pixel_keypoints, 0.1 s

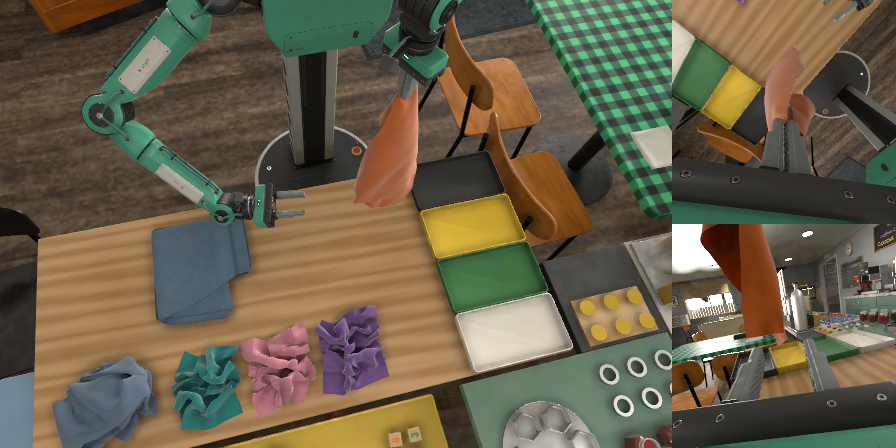R -96 -55 1220, 99 -7 -14, 0 91 -41, 42. L 133 -258 885, -3 41 91, -67 -69 28, 2. Base. Camera 1293, 3 -41 -91

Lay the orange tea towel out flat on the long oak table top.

R423472503466453502465484502 L579229500561294500574305500 B500500500
